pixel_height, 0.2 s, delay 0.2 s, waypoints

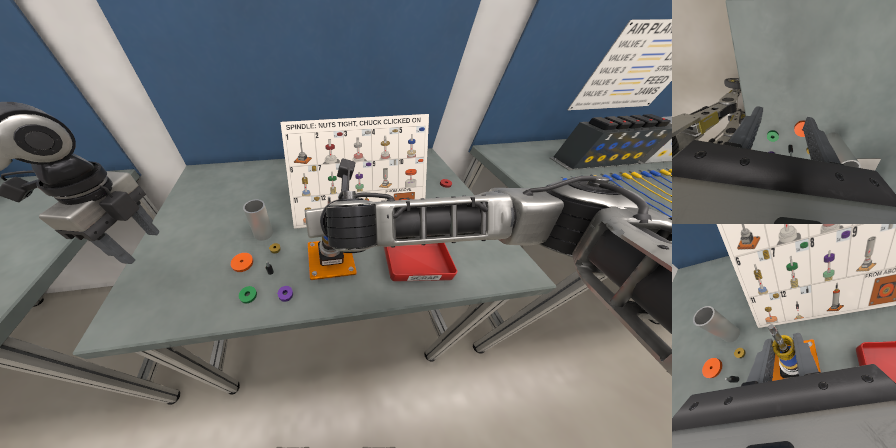R -12 344 356, -15 65 75, 98 1 20, 27. L -371 327 267, 0 100 0, 10 0 99, 58. Base. Head 0 46. Camera 508, 0 72 70, 100 0 0

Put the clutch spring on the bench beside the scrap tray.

R330185248501500499487 L138242180500500500500 B500500500 E499500
